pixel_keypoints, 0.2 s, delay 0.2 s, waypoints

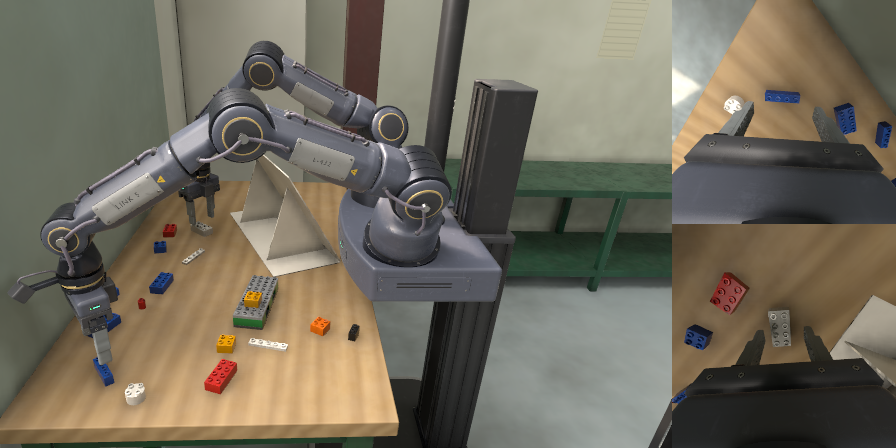R -397 -22 1373, -5 90 43, 59 -32 74, 56. L -426 209 824, -5 90 43, -65 -36 67, 85. Base. Camera 1439, 4 -90 -43

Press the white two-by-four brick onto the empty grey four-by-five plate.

R363438503355501503376488503 L248589500 B500500500
